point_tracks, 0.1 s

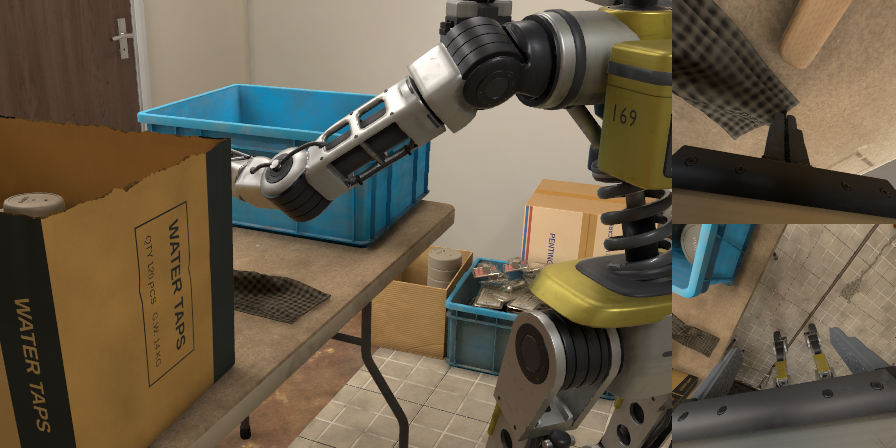R 260 -291 1438, 0 94 34, 95 -11 29, 110. L -263 69 1398, -14 87 47, -99 -9 -12, 3. Camera 597, 0 -94 -34
0: (478.4, -0.4, 1.397)
1: (442.6, 68.3, 1.419)
2: (505.4, 64.9, 1.457)
10: (193.0, 202.4, 1.342)
11: (183.1, 260.5, 1.397)
12: (195.7, 261.6, 1.400)

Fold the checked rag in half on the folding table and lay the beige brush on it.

0: (478.2, -0.4, 1.397)
1: (442.4, 68.3, 1.419)
2: (505.2, 64.9, 1.457)
10: (192.4, 203.8, 1.343)
11: (183.2, 261.9, 1.397)
12: (194.4, 262.9, 1.400)
